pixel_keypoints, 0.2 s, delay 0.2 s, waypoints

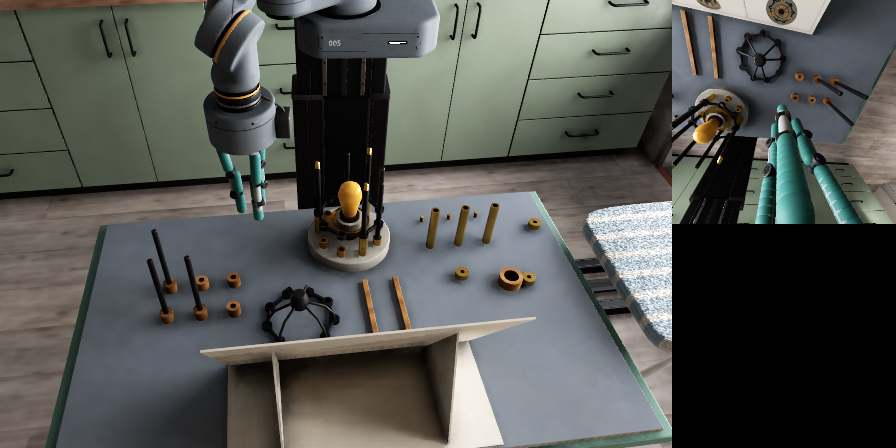R -136 -31 946, 0 71 70, -52 60 -61, 24. Base. Camera 863, 1 -72 -69

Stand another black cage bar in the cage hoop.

R377397484396475485379498484 B500500500
